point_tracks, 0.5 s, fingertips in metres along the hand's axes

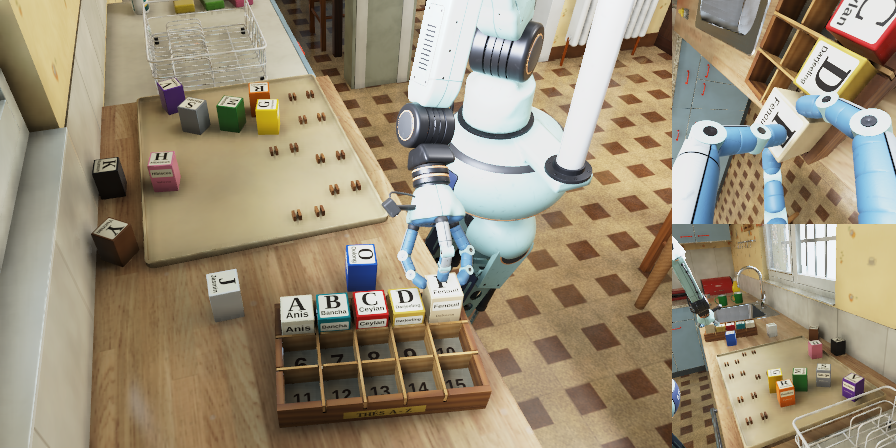R 168 88 874, 9 99 -13, -5 13 99, 28, tips 0 -6 135, 31 2 144, -30 2 144. Base. Camera 764, 0 -73 -68
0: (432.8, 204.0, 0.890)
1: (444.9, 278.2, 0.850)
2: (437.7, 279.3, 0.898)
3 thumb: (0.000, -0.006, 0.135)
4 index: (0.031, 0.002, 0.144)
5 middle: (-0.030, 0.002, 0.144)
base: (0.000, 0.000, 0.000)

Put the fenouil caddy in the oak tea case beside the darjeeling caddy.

0: (435.3, 209.4, 0.891)
1: (444.7, 284.2, 0.863)
2: (439.1, 284.1, 0.896)
4 index: (-0.005, -0.003, 0.128)
5 middle: (0.005, -0.004, 0.127)
